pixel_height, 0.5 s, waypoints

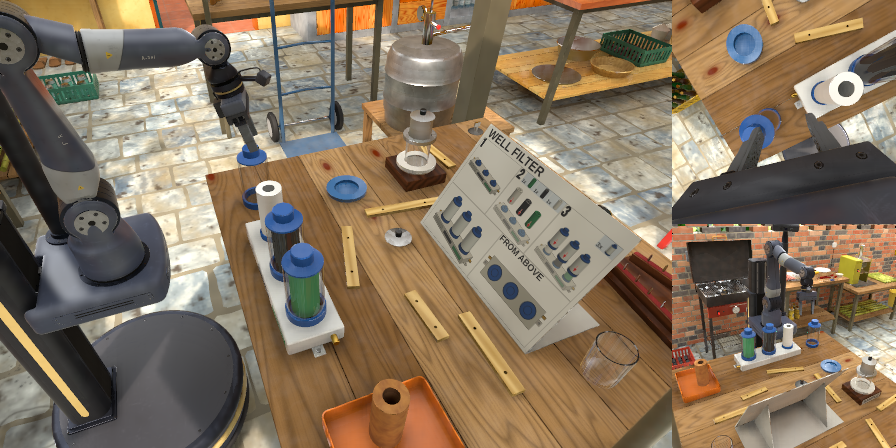R -196 542 908, 26 97 2, 16 -2 -99, 62. Camera 782, 0 67 75, 100 0 0

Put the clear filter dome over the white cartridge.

R246127231494474529500
